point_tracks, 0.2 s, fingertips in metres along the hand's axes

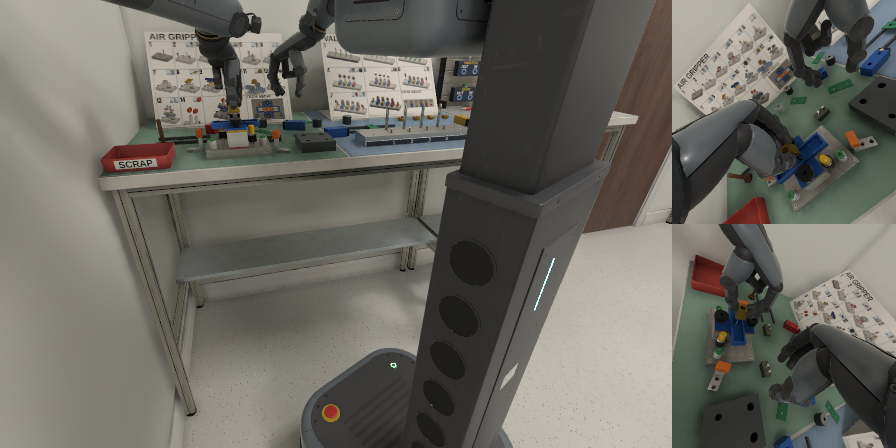R -119 -337 858, -1 88 48, -92 -20 34, 36, tips 17 20 124, 26 73 125, 6 73 125, -13 40 66. L -239 -288 797, -1 88 47, 16 47 -87, 13, tips 17 -31 123, 25 -61 124, 6 -60 125, -14 -43 56. Base. Camera 1104, 1 -88 -48
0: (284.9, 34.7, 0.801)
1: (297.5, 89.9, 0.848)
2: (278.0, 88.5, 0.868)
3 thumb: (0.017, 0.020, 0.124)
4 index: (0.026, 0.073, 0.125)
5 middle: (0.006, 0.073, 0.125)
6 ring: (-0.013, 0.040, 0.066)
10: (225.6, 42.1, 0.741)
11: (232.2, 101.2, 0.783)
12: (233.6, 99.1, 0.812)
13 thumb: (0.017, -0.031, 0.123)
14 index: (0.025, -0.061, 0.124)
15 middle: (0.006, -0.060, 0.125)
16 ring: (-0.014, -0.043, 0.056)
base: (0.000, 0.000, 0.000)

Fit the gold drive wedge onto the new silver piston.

0: (285.0, 34.6, 0.801)
1: (297.6, 89.8, 0.848)
2: (278.0, 88.4, 0.868)
3 thumb: (0.017, 0.021, 0.124)
5 middle: (0.006, 0.074, 0.125)
10: (225.6, 44.3, 0.742)
11: (232.5, 102.7, 0.791)
12: (233.7, 101.3, 0.808)
13 thumb: (0.019, -0.051, 0.116)
14 index: (0.024, -0.051, 0.121)
15 middle: (0.006, -0.049, 0.120)
16 ring: (-0.013, -0.042, 0.056)
